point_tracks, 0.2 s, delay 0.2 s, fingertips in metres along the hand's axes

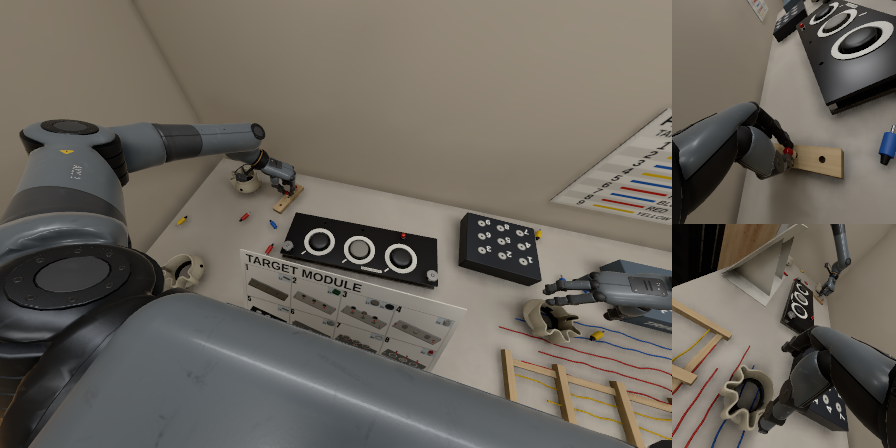R 549 184 505, 0 54 84, -93 -32 20, 96, tips 17 -13 122, 29 102 125, 6 107 125, -13 40 67. L -174 -117 805, 0 53 85, -99 9 -5, 0, tips 15 -35 123, 24 -56 125, 6 -44 64, -13 -41 58. Base. Head 17 57. Camera 658, 0 -54 -84
0: (640.2, 289.1, 0.404)
1: (609.2, 314.9, 0.494)
2: (550.2, 294.9, 0.517)
3 thumb: (0.017, -0.013, 0.122)
4 index: (0.029, 0.102, 0.125)
5 middle: (0.006, 0.107, 0.125)
6 ring: (-0.013, 0.040, 0.067)
10: (279.2, 165.2, 0.703)
11: (283.5, 190.5, 0.804)
12: (289.1, 190.1, 0.805)
13 thumb: (0.015, -0.035, 0.123)
14 index: (0.024, -0.056, 0.125)
15 middle: (0.006, -0.044, 0.064)
16 ring: (-0.013, -0.041, 0.058)
base: (0.000, 0.000, 0.000)
head: (0.299, 1.000)

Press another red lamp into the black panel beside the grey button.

0: (640.3, 289.2, 0.404)
1: (609.3, 315.0, 0.494)
2: (550.2, 294.9, 0.517)
4 index: (0.030, 0.106, 0.123)
6 ring: (-0.013, 0.040, 0.066)
10: (279.2, 158.4, 0.677)
11: (283.6, 185.6, 0.777)
12: (289.4, 185.2, 0.778)
13 thumb: (0.020, -0.052, 0.117)
14 index: (0.022, -0.038, 0.117)
15 middle: (0.006, -0.045, 0.063)
